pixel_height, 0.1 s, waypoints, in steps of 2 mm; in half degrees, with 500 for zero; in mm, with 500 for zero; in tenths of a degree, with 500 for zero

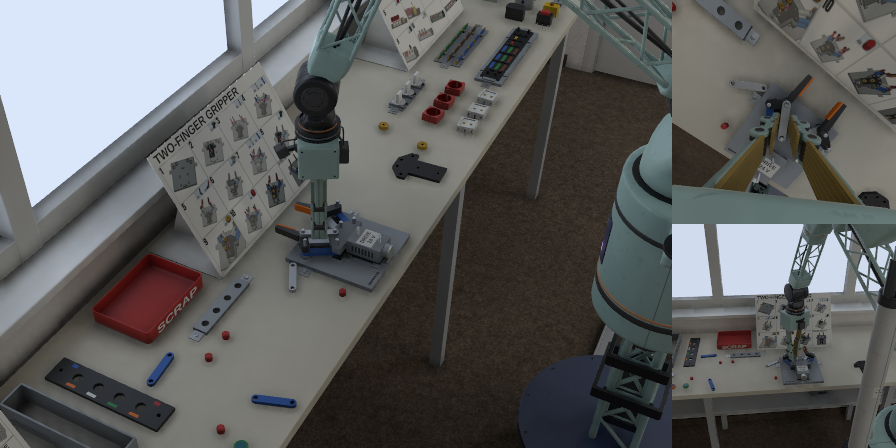R -32 1232 1449, 0 100 0, -4 0 100, 20. Base. Camera 2105, 0 65 76, 100 0 0

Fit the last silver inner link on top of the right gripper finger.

R318218444501501500500 B500500500
